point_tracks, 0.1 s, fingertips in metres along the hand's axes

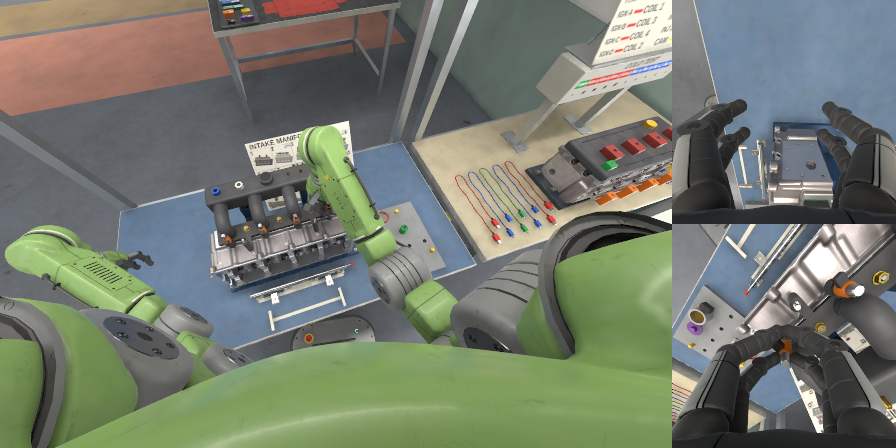R -29 -48 719, 0 44 90, -90 -40 20, 0, tips 18 -7 146, 18 6 146, -18 14 147, -18 -11 146. L -554 163 683, 0 45 89, -32 -84 43, 84, tips 18 50 146, 18 -50 147, -18 -50 147, -18 50 147. Base. Camera 921, 0 -45 -89
0: (323.4, 183.7, 0.611)
1: (328.2, 208.5, 0.717)
2: (322.3, 205.9, 0.721)
3 thumb: (0.018, -0.007, 0.146)
4 index: (0.018, 0.006, 0.146)
5 middle: (-0.018, 0.014, 0.147)
6 ring: (-0.018, -0.011, 0.146)
10: (105.0, 268.2, 0.576)
11: (141.7, 263.3, 0.705)
12: (140.8, 297.7, 0.661)
13 thumb: (0.018, 0.050, 0.146)
14 index: (0.018, -0.050, 0.147)
15 middle: (-0.018, -0.050, 0.147)
16 ring: (-0.018, 0.050, 0.147)
base: (0.000, 0.000, 0.000)

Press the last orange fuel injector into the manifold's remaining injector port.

0: (323.8, 186.6, 0.621)
1: (328.6, 210.7, 0.727)
2: (322.6, 208.2, 0.731)
3 thumb: (0.018, -0.005, 0.145)
4 index: (0.018, 0.001, 0.144)
5 middle: (-0.018, 0.009, 0.145)
6 ring: (-0.018, -0.006, 0.144)
10: (105.0, 268.2, 0.576)
11: (141.6, 263.2, 0.705)
12: (140.8, 297.8, 0.661)
